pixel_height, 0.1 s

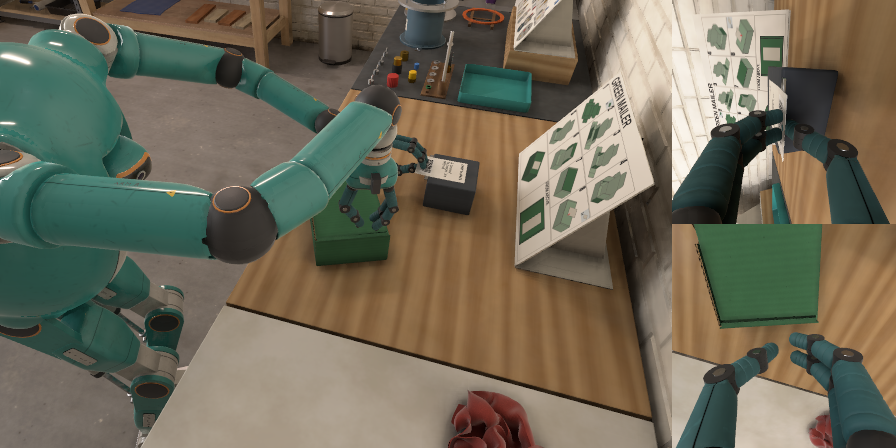R 68 606 639, 0 100 0, 99 0 12, 12, tips 0 -15 145, 12 14 146, -12 14 147. L 210 666 893, 92 27 -28, -26 96 8, 0, tips 0 6 143, 12 -8 145, -12 -8 145. Base. Camera 742, 1 70 72, 100 -1 0

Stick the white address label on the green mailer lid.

R367219136500500500499t500500500i500500500m500500500 L419164075500500500500t500479487i500519490m500519490 B500500500
